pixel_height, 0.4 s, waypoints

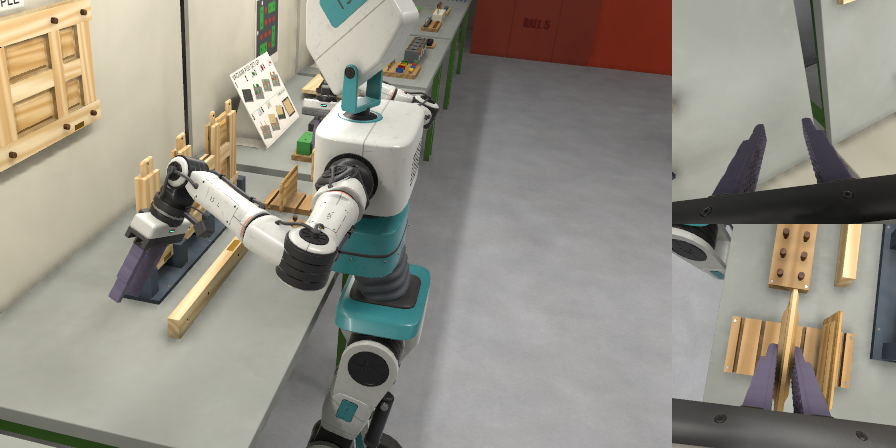R -7 766 1989, -8 94 -33, -97 0 24, 17. L -352 725 1124, -45 88 -18, -32 -34 -88, 47. Base. Camera 939, 3 45 89, 100 -6 0

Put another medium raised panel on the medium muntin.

R293138257501500507483 L125290214 B500500500
